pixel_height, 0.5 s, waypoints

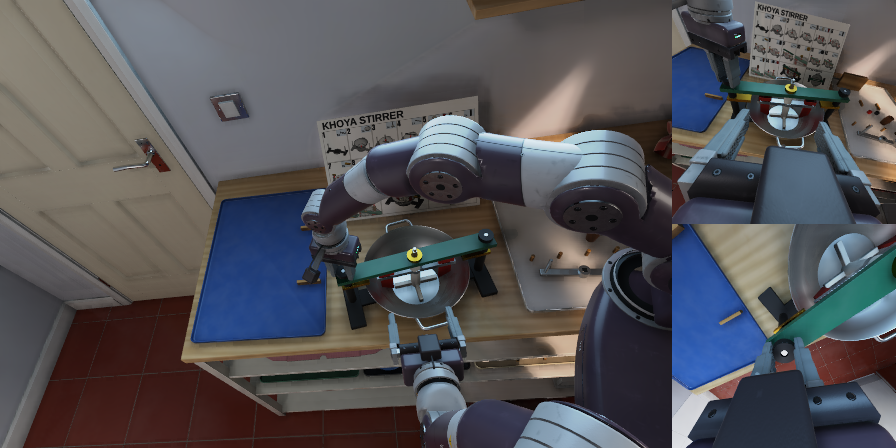R -121 771 428, 0 100 0, 96 0 -29, 29. L 33 709 278, -5 40 92, 100 0 5, 94. Base. Camera 937, -14 80 58, 98 18 0

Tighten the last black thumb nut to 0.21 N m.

R342270166500601500493 L420319228 B500500500
